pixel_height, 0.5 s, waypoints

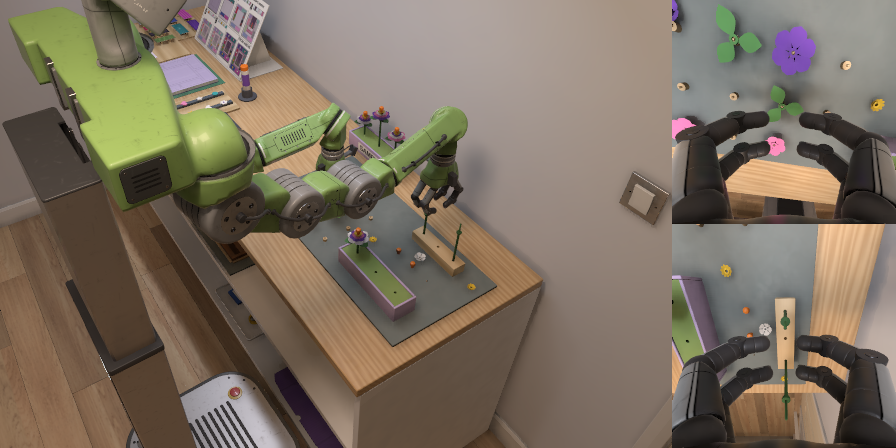R 257 1023 1135, -1 100 -1, 83 1 56, 25, tips 19 -21 131, 18 20 131, -18 20 131, -18 -20 131. L -6 1101 1261, 0 100 0, 69 0 -73, 29, tips 18 22 130, 18 -22 130, -18 -22 130, -18 22 131. Base. Camera 1180, 0 69 72, 100 0 0

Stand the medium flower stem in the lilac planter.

R430223085501500499501t500499500i500501500m500500500r500500500 L330203038500519500501t500500500i500500500m500500500r500500500 B500500500
